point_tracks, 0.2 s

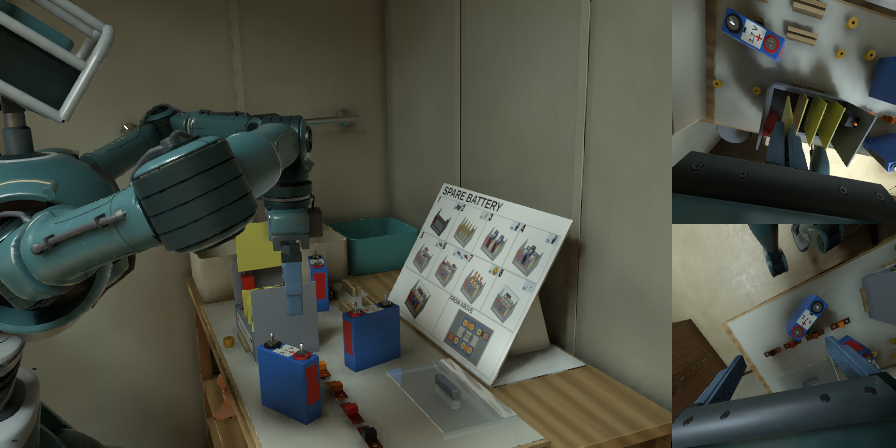R -61 92 858, 3 97 23, -12 -23 97, 110. L -126 20 1246, 4 97 23, 34 21 -92, 2. Base. Camera 1289, -5 -97 -23
0: (286.5, 204.7, 0.830)
1: (293.9, 306.1, 0.796)
2: (288.6, 274.9, 0.921)
10: (268.3, 174.2, 1.218)
11: (273.8, 234.4, 1.236)
12: (271.0, 231.9, 1.257)
base: (0.000, 0.000, 0.000)

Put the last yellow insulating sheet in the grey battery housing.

0: (286.6, 204.7, 0.831)
1: (294.1, 306.1, 0.796)
2: (288.8, 275.0, 0.921)
10: (269.0, 197.7, 1.229)
11: (274.4, 257.0, 1.247)
12: (272.0, 254.5, 1.265)
base: (0.000, 0.000, 0.001)
